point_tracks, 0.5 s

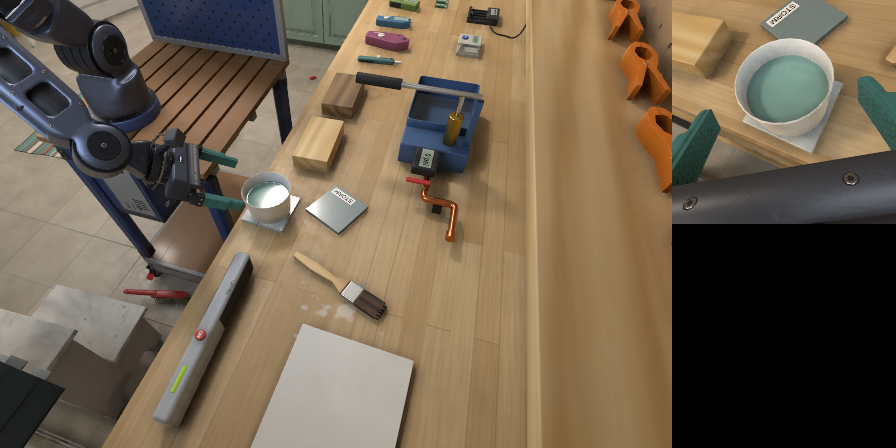R -204 -83 731, 81 16 57, 26 77 -59, 110. Camera 637, -1 -61 -79
0: (168.1, 166.2, 0.663)
1: (229.6, 159.6, 0.769)
2: (235.7, 205.6, 0.692)

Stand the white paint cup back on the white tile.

0: (147.5, 149.8, 0.627)
1: (214.9, 145.2, 0.733)
2: (219.7, 192.1, 0.657)
